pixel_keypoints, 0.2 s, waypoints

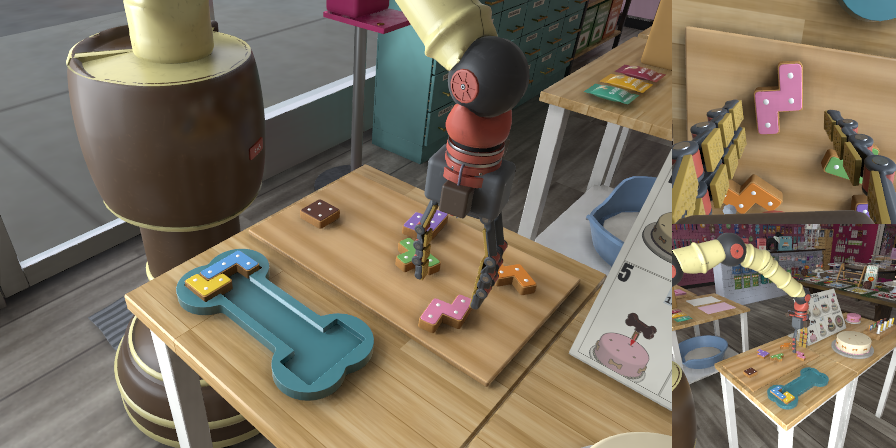R 154 71 753, -2 81 58, -84 -33 43, 72. Camera 569, 1 -81 -58

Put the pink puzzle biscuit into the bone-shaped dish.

R627481512646610511584572511
